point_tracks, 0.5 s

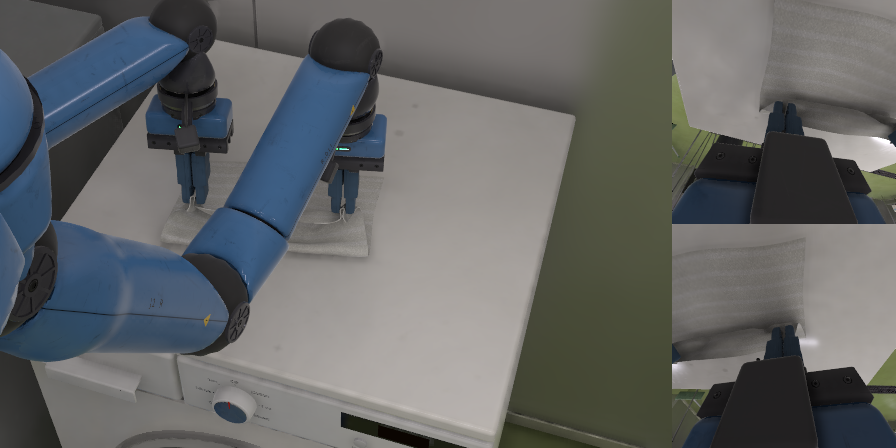R 9 -31 1265, 0 68 73, 100 7 -6, 6. L -175 -42 1281, -2 79 61, 100 7 -5, 6. Camera 1820, 1 -68 -73
0: (343.6, 124.8, 1.177)
1: (332.0, 197.4, 1.266)
2: (353.2, 198.7, 1.265)
10: (188.0, 105.9, 1.207)
11: (204.6, 189.6, 1.280)
12: (183.8, 188.2, 1.281)

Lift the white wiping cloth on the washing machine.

0: (341.0, 139.7, 1.128)
1: (330.9, 199.5, 1.231)
2: (351.8, 200.9, 1.229)
10: (181.0, 106.8, 1.169)
11: (198.9, 190.2, 1.246)
12: (178.6, 188.8, 1.247)
